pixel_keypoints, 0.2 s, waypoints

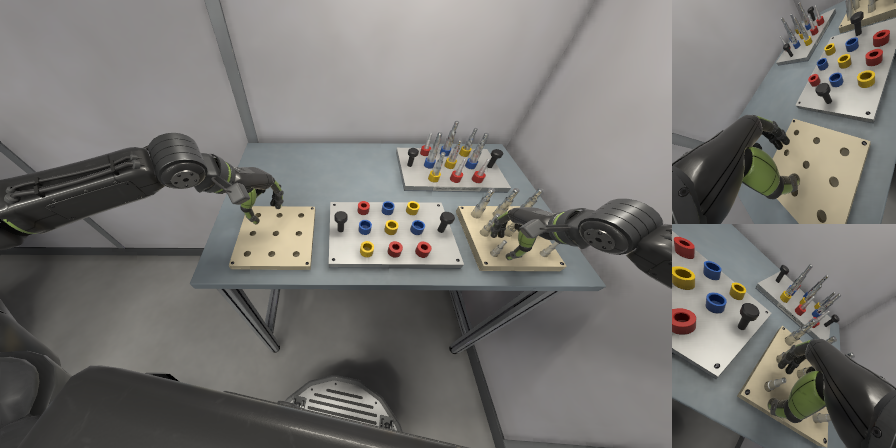R 396 46 581, 0 63 77, -3 -77 63, 46, tips 15 16 124, 24 77 126, 6 77 125, -10 41 66, -21 39 59. L -163 -30 573, 1 63 78, -59 63 -51, 46, tips 15 -16 124, 23 -78 126, 7 -77 125, -10 -41 66, -21 -39 59. Base. Camera 551, 0 -63 -77

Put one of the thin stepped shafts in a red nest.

R698477502672544507661514497t500505500i500495500m500495500r500500500l500500500 L415417500418494497440465503t500501500i500499500m500499500r500500500l500500500 B500500500
